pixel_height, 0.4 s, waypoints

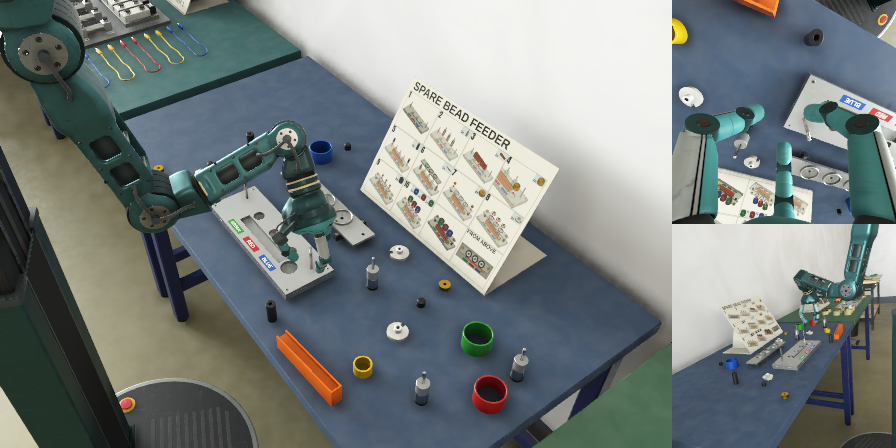R -62 947 917, 0 100 0, -47 1 89, 50, tips 0 -33 153, 29 17 152, -29 17 152. Base. Camera 1078, -1 69 73, 100 1 0

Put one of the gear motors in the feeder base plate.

R312255129500500501501t500500500i500500500m500500500 B597500501
